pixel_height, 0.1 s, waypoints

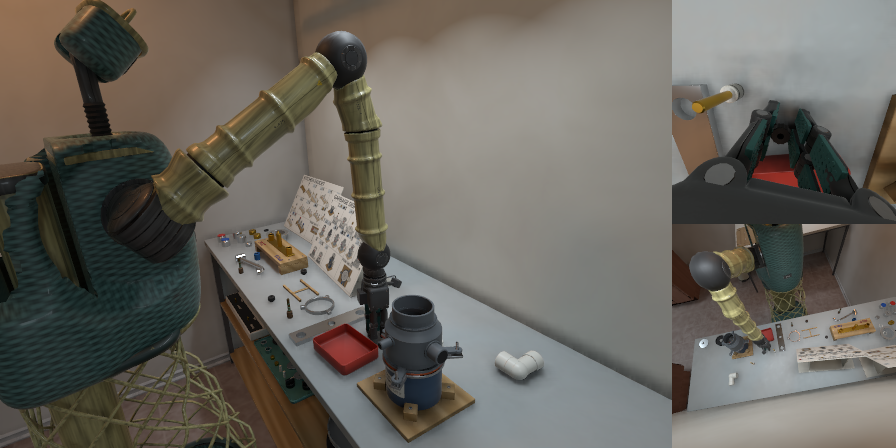R 71 640 944, -1 100 0, 21 1 -98, 24. Base. Camera 667, -2 32 95, 100 7 0

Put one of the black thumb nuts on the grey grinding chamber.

R376321051500500499488 B500500500
